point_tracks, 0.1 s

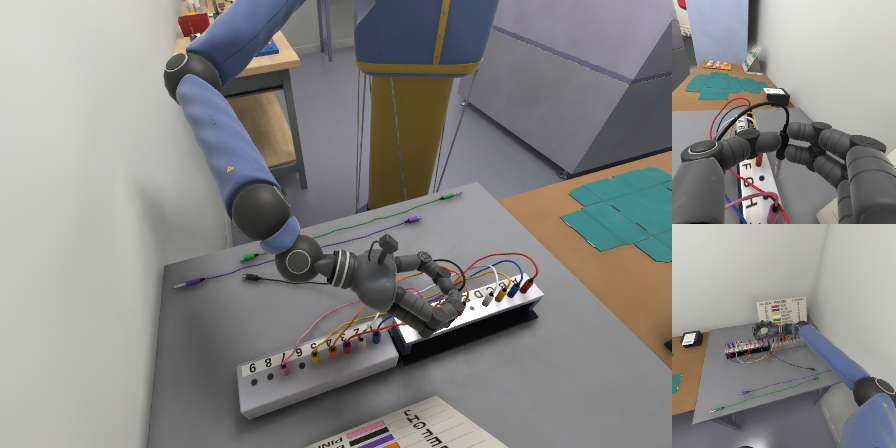R 196 120 499, 97 25 7, -11 64 -76, 5, tips 0 -15 159, 15 13 159, -15 12 161. Base. Camera 652, -5 -68 -73
0: (384.3, 278.6, 0.491)
1: (451.9, 289.6, 0.509)
2: (454.8, 301.8, 0.490)
3: (0.000, -0.015, 0.159)
4: (0.015, 0.013, 0.159)
5: (-0.015, 0.012, 0.161)
base: (0.000, 0.000, 0.000)

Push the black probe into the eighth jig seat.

0: (382.0, 292.0, 0.510)
1: (448.4, 302.9, 0.524)
2: (450.2, 313.1, 0.509)
3: (0.000, -0.011, 0.157)
4: (0.015, 0.012, 0.158)
5: (-0.015, 0.008, 0.158)
